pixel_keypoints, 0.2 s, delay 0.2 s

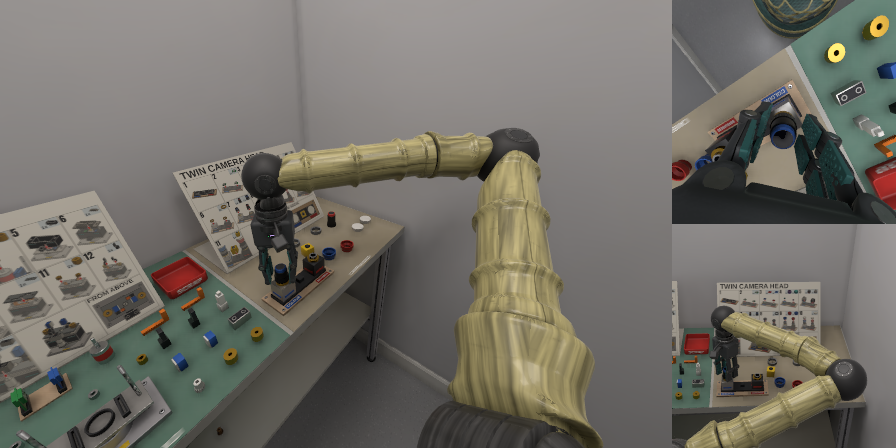R -129 110 601, 1 86 51, -100 5 -6, 42. Base. Head -41 31. Camera 491, 0 -86 -51

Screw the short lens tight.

R437505502453559534434582469 B500500500 E500500
